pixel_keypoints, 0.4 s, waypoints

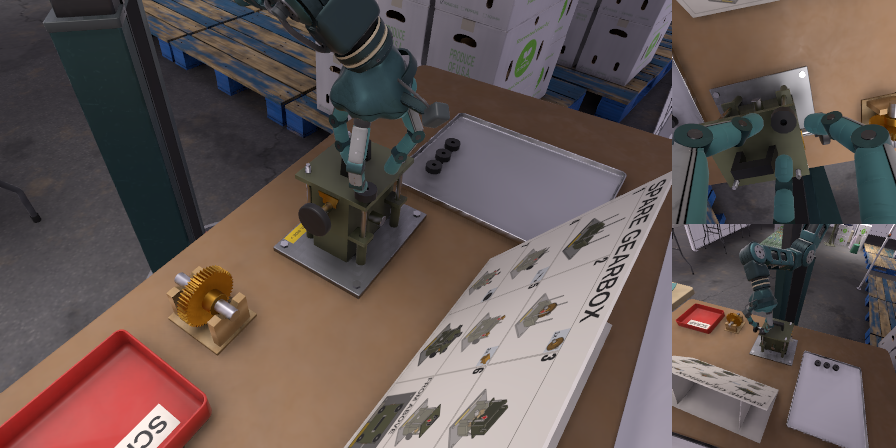R 41 -75 601, -1 71 71, -98 13 -15, 46, tips 0 -31 153, 27 15 152, -27 16 152. Base. Camera 571, 1 -71 -70

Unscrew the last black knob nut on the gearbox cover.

R535334557553443549504453549t500501500i500500500m500500500 B500500500
